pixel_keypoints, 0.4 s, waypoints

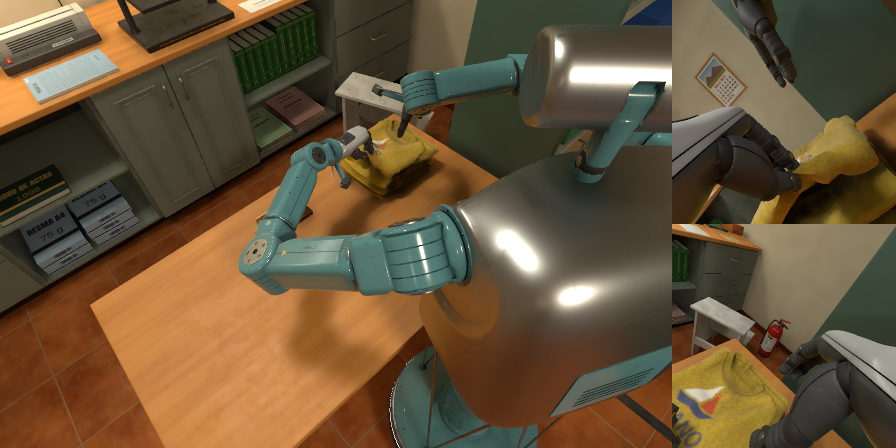R 184 -256 1021, -14 44 89, 56 -71 43, 70, tips 15 4 124, 21 89 126, 4 90 125. L 85 -194 1089, 40 17 90, -52 85 8, 0, tips 14 -38 125, 22 -50 126, 4 -51 125. Base. Camera 880, -5 -60 -80

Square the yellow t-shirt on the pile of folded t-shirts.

R587295500562364498581330501t500501500i500499500m500499500 L514369503t505467484i497521489m501510494 B500500500
